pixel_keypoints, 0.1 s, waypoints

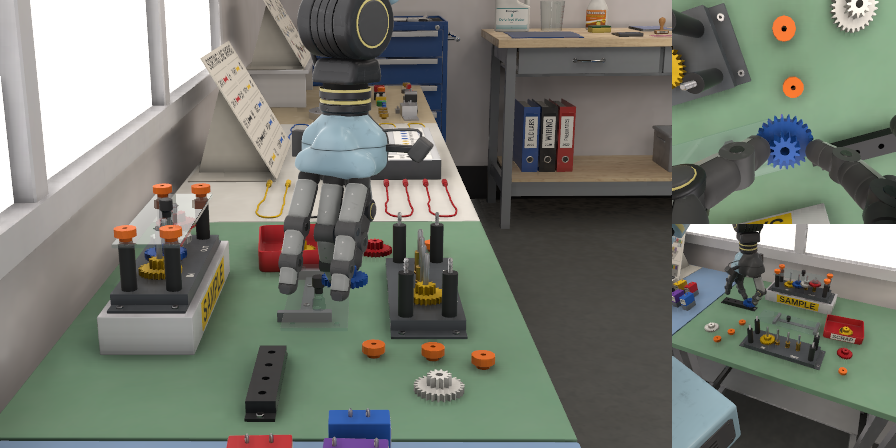R 11 41 1138, 0 97 25, -35 23 -91, 31, tips 0 -24 176, 30 98 175, 0 30 178, -30 100 174. Base. Camera 462, -1 -96 -27

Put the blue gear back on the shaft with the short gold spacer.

R548353590559487573533489604t500508497i500498501m500485496r500494503 B500500500
